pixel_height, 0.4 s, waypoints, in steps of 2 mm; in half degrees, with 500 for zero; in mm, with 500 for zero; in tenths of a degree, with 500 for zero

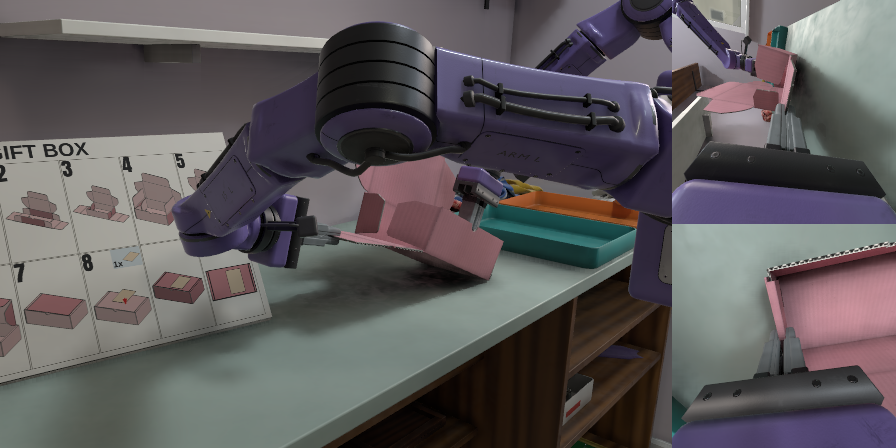R 249 299 1173, -29 91 -31, -62 -42 -66, 8. L -6 231 891, 67 25 70, -17 97 -18, 2. Base. Camera 1166, 1 23 97, 100 -2 0

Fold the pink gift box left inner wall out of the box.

R464235432494501506492 L329237465511500491498 B500500500
